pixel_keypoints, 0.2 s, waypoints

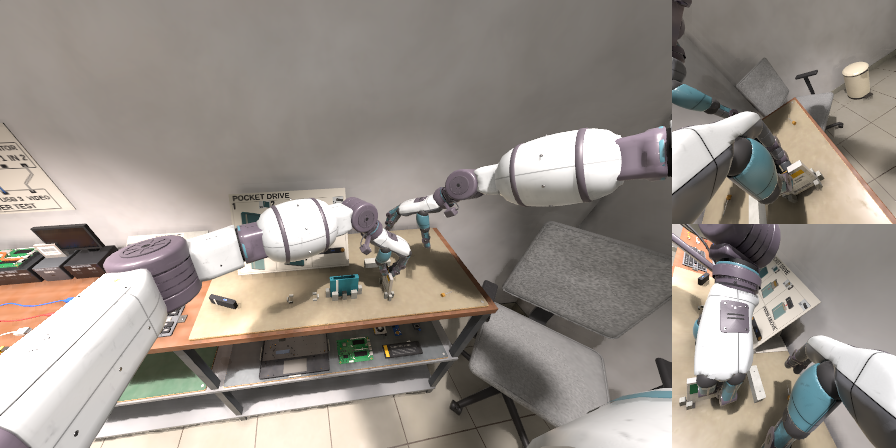R 244 38 773, 0 80 61, -78 -37 49, 119, tips 21 -14 152, 30 130 154, 6 130 154. L 176 154 732, 0 79 61, -99 7 -10, 3, tips 21 -43 153, 29 -66 155, 6 -67 153. Camera 675, 0 -79 -61

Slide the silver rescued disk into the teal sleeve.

R576471500t500500500i500500500m500500500 L559527498550568499554568498t505463483i499528486m501512494
